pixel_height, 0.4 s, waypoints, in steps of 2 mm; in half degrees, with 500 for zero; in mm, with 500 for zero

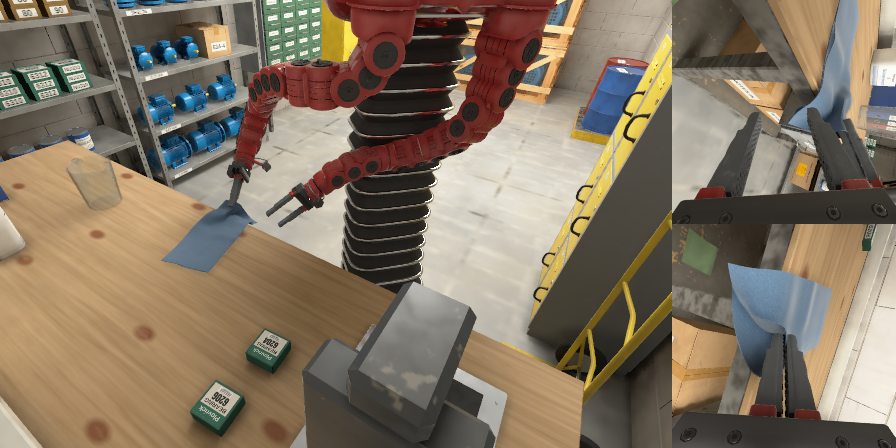R -318 655 933, -13 53 -84, -8 -85 -52, 2. L -178 690 908, -79 56 -24, -54 -83 -16, 50. Camera 1583, 1 62 79, 100 -2 0

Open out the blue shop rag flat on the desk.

R227205458504499499516 L275217447
